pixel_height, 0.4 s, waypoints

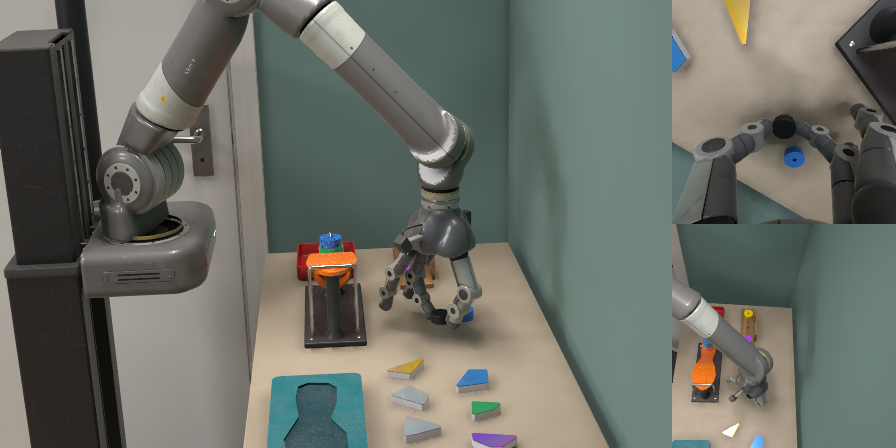R 138 709 1655, -1 100 0, -68 -1 74, 27, tips 0 -27 176, 30 94 176, 0 24 178, -30 99 175. Camera 755, -1 32 95, 100 4 0

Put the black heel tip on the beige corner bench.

R441316033501500500486t500507498i500500500m500488496r500500500
